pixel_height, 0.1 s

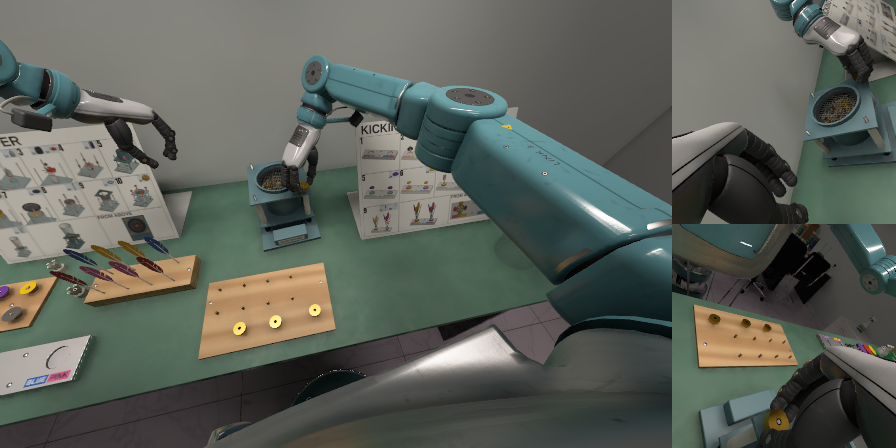R -78 378 406, 0 100 0, -63 0 -78, 18, tips 15 29 124, 21 62 125, 4 61 125. L -358 282 384, 0 100 0, -57 0 -82, 19, tips 15 -30 125, 21 -64 126, 4 -64 125. Base. Head -19 53. Camera 534, 0 80 60, 100 0 0

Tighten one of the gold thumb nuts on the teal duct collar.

R303184156500503500485t501515496i499489496m500494498 L160156253500500500501t500500500i500500500m500500500 B500500500 E501500
